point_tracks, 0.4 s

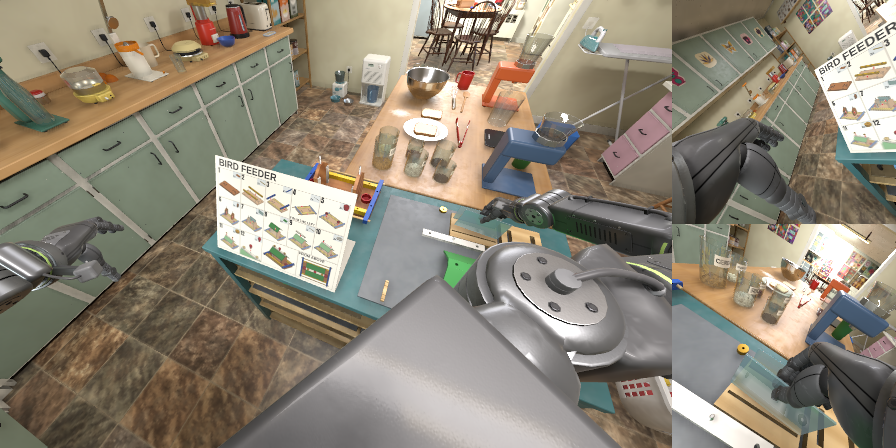R 456 -14 691, -19 54 82, 36 -74 57, 0, tips 13 35 105, 19 46 105, 7 45 106, -9 35 47, -18 35 43. L -417 52 423, -9 40 91, 33 88 -35, 81, tips 13 10 103, 18 -89 104, 3 -90 105, -11 -90 102, -24 -88 86. Base. Head -35 52. Camera 641, 0 -61 -79
0: (516.0, 193.1, 0.592)
1: (482.8, 220.7, 0.685)
2: (482.7, 216.0, 0.696)
3: (0.013, 0.035, 0.105)
4: (0.019, 0.046, 0.105)
5: (0.007, 0.045, 0.106)
6: (-0.009, 0.035, 0.047)
7: (-0.018, 0.035, 0.043)
10: (45.0, 225.3, 0.314)
11: (113.6, 275.8, 0.406)
12: (114.6, 226.8, 0.441)
13: (0.013, 0.010, 0.103)
14: (0.018, -0.089, 0.104)
15: (0.003, -0.090, 0.105)
16: (-0.011, -0.090, 0.102)
17: (-0.024, -0.088, 0.086)
base: (0.000, 0.000, 0.000)
head: (-0.611, 0.907)

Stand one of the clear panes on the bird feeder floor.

0: (518.0, 191.2, 0.586)
1: (484.3, 219.4, 0.679)
2: (484.1, 214.7, 0.690)
3: (0.015, 0.054, 0.097)
4: (0.018, 0.038, 0.102)
5: (0.005, 0.035, 0.101)
7: (-0.017, 0.034, 0.044)
10: (44.9, 225.3, 0.314)
11: (113.6, 275.8, 0.406)
12: (114.7, 226.8, 0.441)
